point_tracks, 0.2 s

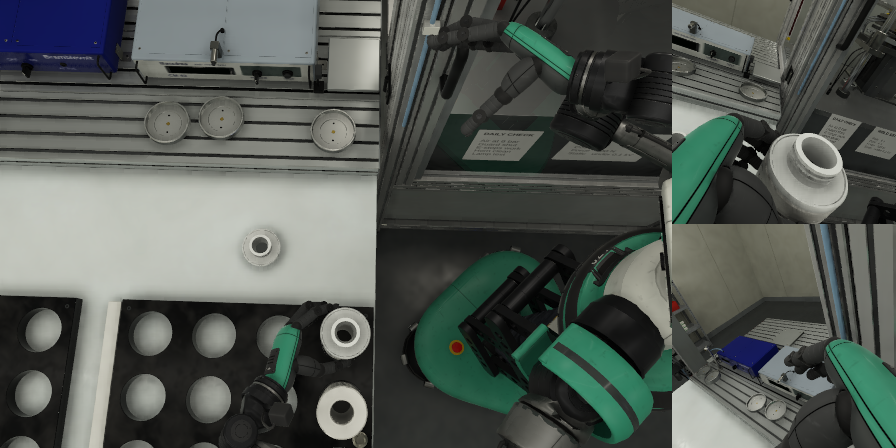R 144 -173 672, -81 34 48, -31 -94 13, 96, tips 15 -12 123, 21 106 124, 4 106 125, -13 107 122, -28 104 102. L 2 187 909, 82 -8 56, 24 94 -23, 73, tips 14 -4 125, 21 -93 126, 3 -92 125, -13 -87 122, -27 -89 109. Camera 2061, 0 -25 -97
0: (550.8, 32.8, 0.614)
1: (469.2, 125.6, 0.664)
2: (437.1, 39.7, 0.680)
3: (0.015, -0.012, 0.123)
4: (0.021, 0.106, 0.124)
5: (0.004, 0.106, 0.125)
6: (-0.013, 0.107, 0.122)
7: (-0.028, 0.104, 0.102)
10: (272.0, 350.6, 0.842)
11: (343.3, 364.0, 0.898)
12: (329.6, 308.1, 0.920)
13: (0.014, -0.004, 0.125)
14: (0.021, -0.093, 0.126)
15: (0.003, -0.092, 0.125)
16: (-0.013, -0.087, 0.122)
17: (-0.027, -0.089, 0.109)

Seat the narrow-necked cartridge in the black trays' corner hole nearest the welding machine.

0: (551.1, 32.8, 0.614)
1: (469.4, 125.5, 0.664)
2: (437.3, 39.6, 0.680)
10: (271.5, 350.8, 0.854)
11: (341.4, 359.5, 0.911)
12: (330.1, 313.1, 0.929)
13: (0.017, -0.037, 0.121)
14: (0.021, -0.074, 0.126)
15: (0.004, -0.081, 0.124)
16: (-0.013, -0.085, 0.122)
17: (-0.027, -0.090, 0.109)
